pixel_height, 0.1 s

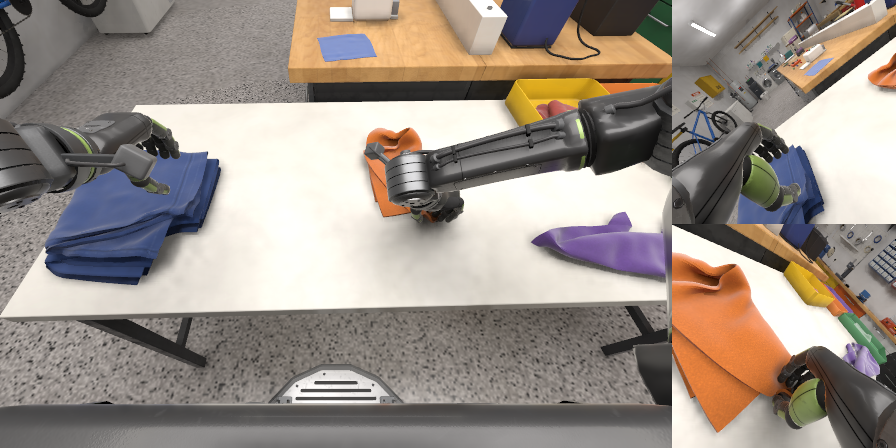R 193 494 369, 5 100 3, 82 -6 58, 20, tips 16 33 122, 21 67 124, 4 68 124, -13 67 122, -28 69 109. L -263 313 321, 1 96 29, 1 29 -96, 46, tips 15 -17 124, 21 -77 126, 4 -77 125, -13 -78 121, -27 -79 110. Base. Head 0 55. Camera 509, 0 82 57, 100 0 0

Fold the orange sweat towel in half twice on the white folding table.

R425214013500500500496t500502500i500497500m500499500r500498500l500498500 L165168196500500500501t500500500i500500500m500500500r500500500l500500500
